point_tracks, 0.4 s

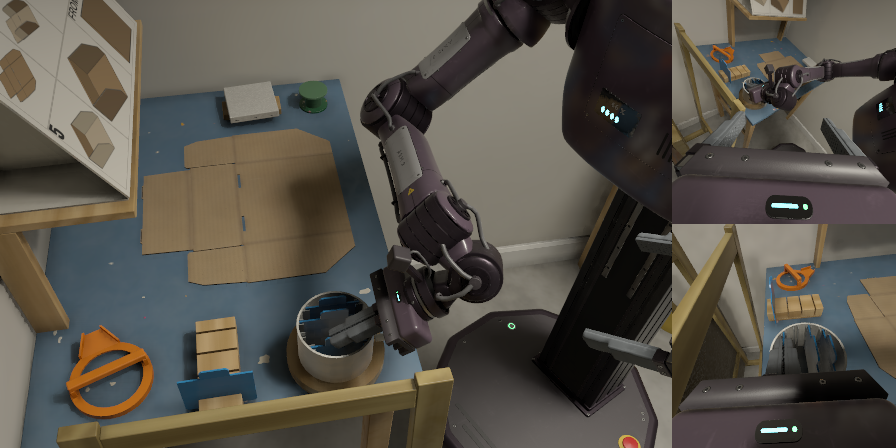R 6 154 917, -83 45 33, -15 -75 65, 1. L 286 66 659, -59 -11 80, 57 -76 31, 110. Camera 903, 1 -66 -76
0: (414.8, 298.9, 0.878)
1: (340.3, 342.0, 0.910)
2: (337.9, 328.7, 0.924)
10: (757.7, 317.0, 0.564)
11: (652.0, 239.0, 0.680)
12: (595.2, 343.5, 0.639)

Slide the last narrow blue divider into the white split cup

0: (415.1, 299.6, 0.879)
1: (341.4, 346.2, 0.908)
2: (337.7, 326.1, 0.929)
10: (757.6, 316.9, 0.563)
11: (651.8, 239.1, 0.680)
12: (595.0, 343.6, 0.639)
